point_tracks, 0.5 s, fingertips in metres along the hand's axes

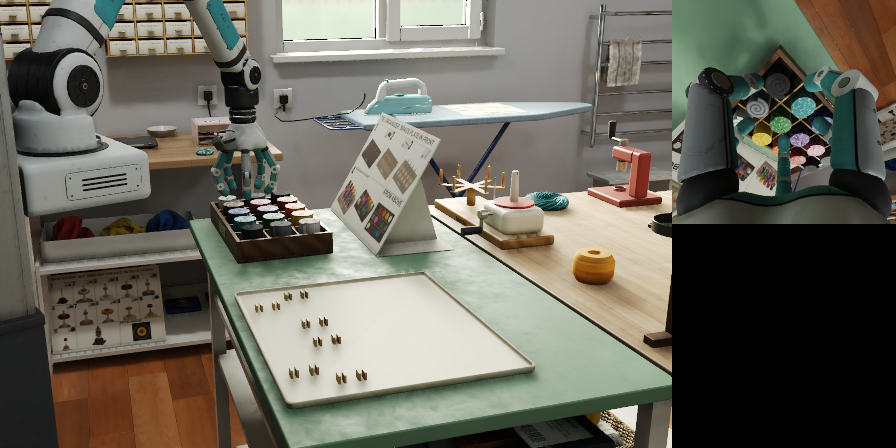R -202 -82 1812, 1 96 28, -16 -28 95, 81, tips 0 -49 147, 46 -15 147, 29 39 147, -28 39 147, -46 -15 146. Base. Camera 1396, -1 -96 -28
0: (242.7, 133.8, 1.778)
1: (246.3, 192.1, 1.764)
2: (244.1, 181.5, 1.860)
3 thumb: (0.000, -0.049, 0.147)
4 index: (0.046, -0.015, 0.147)
5 middle: (0.029, 0.039, 0.147)
6 ring: (-0.028, 0.039, 0.147)
7 little: (-0.046, -0.015, 0.146)
base: (0.000, 0.000, 0.000)

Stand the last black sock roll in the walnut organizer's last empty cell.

0: (233.7, 102.3, 1.769)
1: (237.6, 162.6, 1.735)
2: (235.0, 150.0, 1.871)
3 thumb: (0.000, -0.071, 0.147)
4 index: (0.067, -0.021, 0.147)
5 middle: (0.042, 0.057, 0.147)
6 ring: (-0.042, 0.057, 0.147)
7 little: (-0.067, -0.022, 0.147)
